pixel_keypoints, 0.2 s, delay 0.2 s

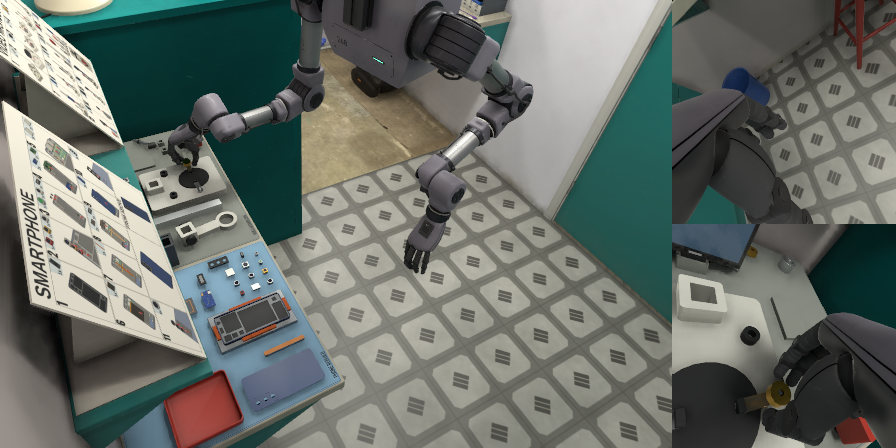R -459 -193 1459, -4 68 74, -97 -19 12, 32, tips 15 23 124, 23 71 126, 5 70 125, -11 41 64, -27 38 58. L 249 74 1355, 26 53 81, 74 -64 18, 96, tips 15 12 123, 26 -105 124, 5 -106 125, -16 -106 122, -40 -102 103. Base. Camera 1857, 5 -68 -73

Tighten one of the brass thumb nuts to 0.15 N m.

R343356501358401508344407493t500503501i500495500m500498500r500500501l500500501 L581504500 B500500500
